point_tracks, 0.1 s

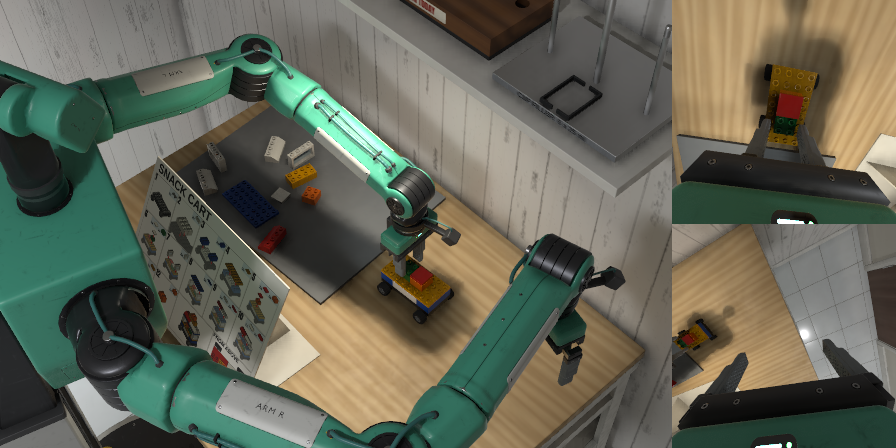R 317 188 1444, 6 63 78, 42 69 -59, 110. L 143 75 1844, 6 63 78, -71 57 -41, 40. Base. Camera 1580, -6 -63 -78
0: (551.3, 301.5, 1.351)
1: (519.3, 314.1, 1.483)
2: (566.4, 379.0, 1.406)
10: (408.3, 222.8, 1.751)
11: (397.7, 270.2, 1.832)
12: (418.5, 252.3, 1.856)
base: (0.000, 0.000, 0.000)

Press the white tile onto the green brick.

0: (551.1, 301.4, 1.351)
1: (519.1, 314.0, 1.483)
2: (566.3, 378.9, 1.406)
10: (399.1, 210.1, 1.745)
11: (388.9, 258.3, 1.827)
12: (409.7, 240.3, 1.851)
